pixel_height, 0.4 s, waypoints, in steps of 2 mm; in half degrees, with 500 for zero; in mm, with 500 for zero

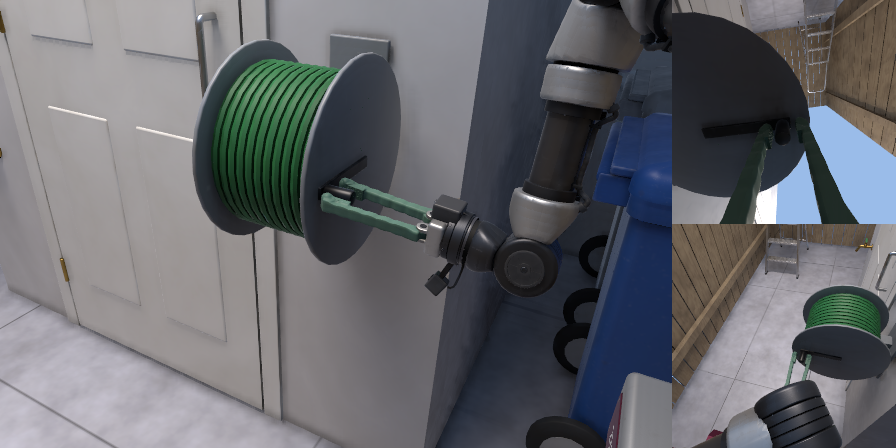R 15 322 680, -87 -9 48, -49 7 -87, 35. Camera 1253, 1 47 88, 100 -2 0

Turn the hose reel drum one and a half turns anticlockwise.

R340195465422497535490
